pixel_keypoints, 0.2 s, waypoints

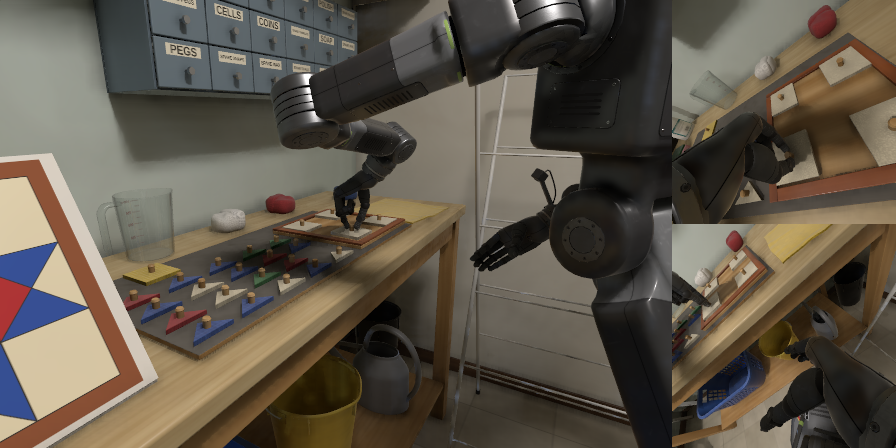R 359 73 913, -71 58 -40, -36 20 91, 96, tips 15 -12 123, 21 106 124, 4 106 125, -13 107 122, -28 104 102. L 39 0 971, 1 97 26, 94 7 -32, 1, tips 16 -35 124, 16 -59 125, 7 -44 68, -10 -41 61, -21 -40 55. Base. Camera 305, -1 -97 -26

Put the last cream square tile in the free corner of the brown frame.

R682501500 L516428497518502498513501496t500495499i501503498m500500500r500500500l500500500 B500500500
